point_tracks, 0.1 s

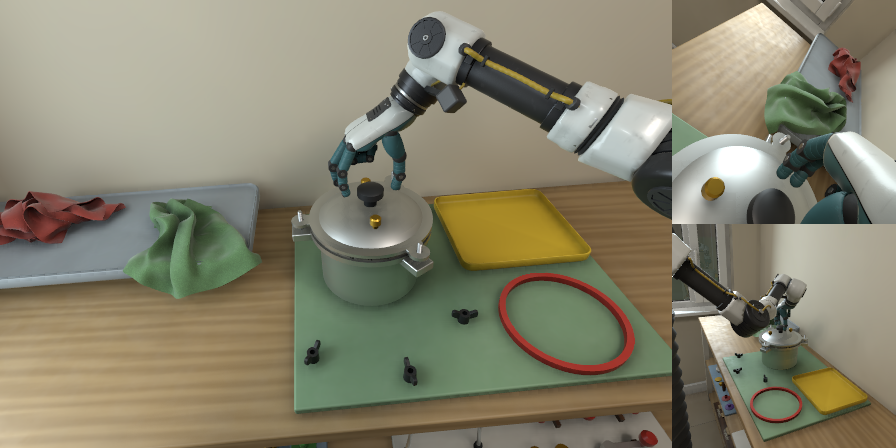R 56 -64 638, 5 78 62, -100 7 -1, 67, tips 15 6 124, 23 87 125, 6 88 125, -10 40 66, -21 39 60. Base. Camera 1321, -5 -78 -62
0: (369.8, 113.1, 0.563)
1: (396.0, 181.8, 0.639)
2: (342.6, 185.7, 0.637)
3: (0.015, 0.006, 0.124)
4: (0.023, 0.087, 0.125)
5: (0.006, 0.088, 0.125)
6: (-0.010, 0.040, 0.066)
7: (-0.021, 0.039, 0.060)
base: (0.000, 0.000, 0.000)

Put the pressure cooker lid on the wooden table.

0: (369.3, 116.1, 0.566)
1: (392.7, 184.3, 0.641)
2: (345.0, 187.8, 0.640)
3: (0.016, 0.016, 0.124)
4: (0.023, 0.085, 0.125)
5: (0.006, 0.086, 0.125)
6: (-0.010, 0.040, 0.064)
7: (-0.021, 0.040, 0.058)
